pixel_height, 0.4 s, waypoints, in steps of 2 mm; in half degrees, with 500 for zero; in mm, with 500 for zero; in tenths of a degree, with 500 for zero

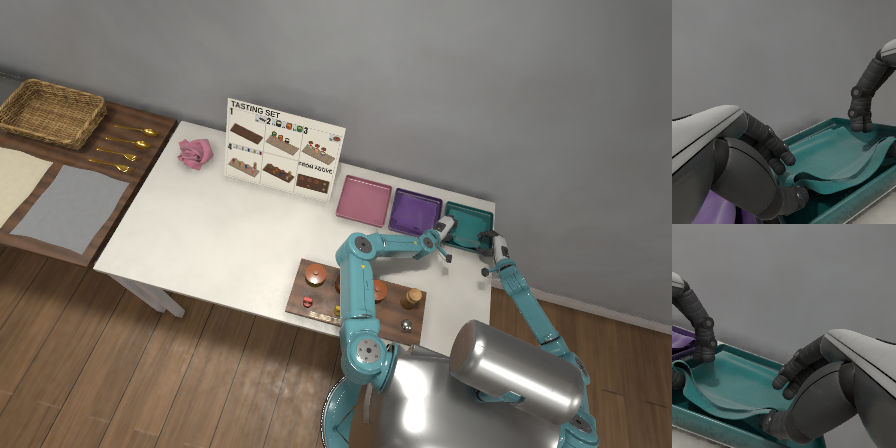R 649 1189 564, -29 79 54, 33 -44 83, 25, tips 15 27 124, 21 67 125, 4 66 125. L 548 1193 603, 58 80 19, -33 44 -83, 26, tips 15 -27 124, 21 -67 125, 4 -67 125. Base. Camera 2051, 9 89 46, 100 -10 0

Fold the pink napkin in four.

R481245446500500500499i500500500m500500500 L450234446500500500499t500500500i500500499m499499499 B500500500
